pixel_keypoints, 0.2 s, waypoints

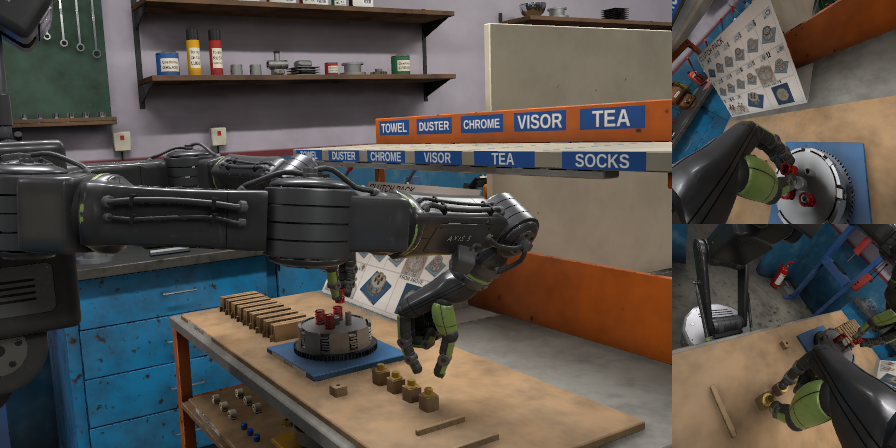R 125 193 941, 4 99 14, -86 -3 51, 8, tips 15 30 125, 15 63 125, 6 43 74, -10 40 66, -21 39 59. L 6 112 1172, 4 99 13, -42 14 -90, 10, tips 15 -35 124, 24 -59 126, 6 -60 125, -10 -42 59, -21 -40 54. Base. Camera 398, -5 -99 -14

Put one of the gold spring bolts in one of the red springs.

R588581500600711499579707502t500500500i500500500m500500499r500500500l501500500 L507499493507606496512602489t501494499i500504498m500502500r500501501l500500500 B500500500
